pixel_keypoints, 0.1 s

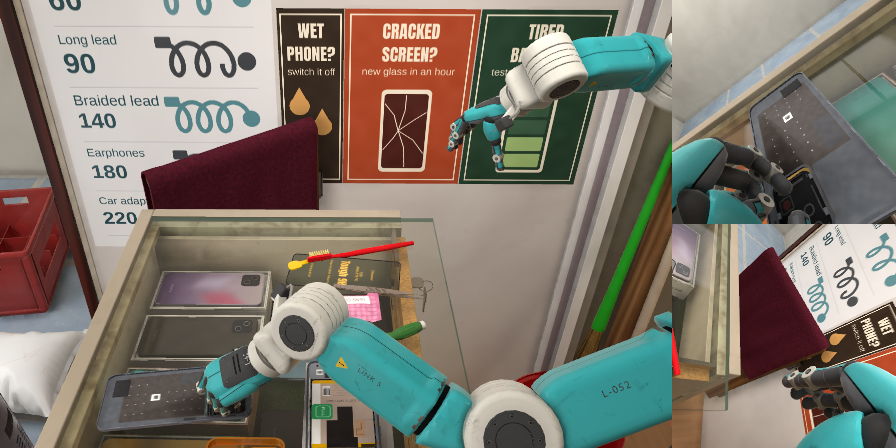R 188 -93 850, 0 81 58, -71 -41 58, 63, tips 10 -8 81, 14 69 82, 3 70 83, -8 70 80, -19 69 68. L -115 186 693, -9 64 76, 96 -14 23, 5, tips 11 -20 72, 12 -41 73, 5 -29 49, -6 -27 43, -14 -26 39. Camera 1519, 0 -81 -58

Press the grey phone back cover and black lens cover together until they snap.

R650269500664412500613380500 L382676493398754494380759495t500500500m500500500r500500500l500500499
